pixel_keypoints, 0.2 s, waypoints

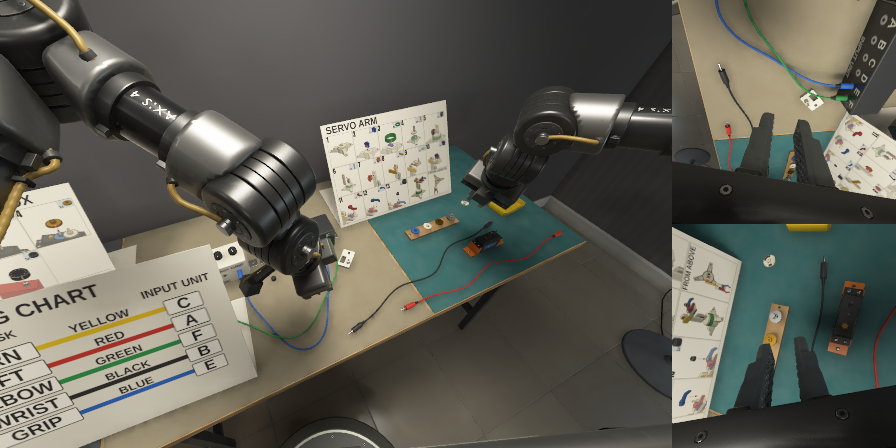R 354 -62 678, 16 25 95, 75 59 -28, 21. L -29 91 514, 19 37 91, -31 -86 41, 21. Base. Camera 629, 0 -67 -74

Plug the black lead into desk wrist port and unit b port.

R661430540639456530654469525 L485556527494572516503600512 B500500500
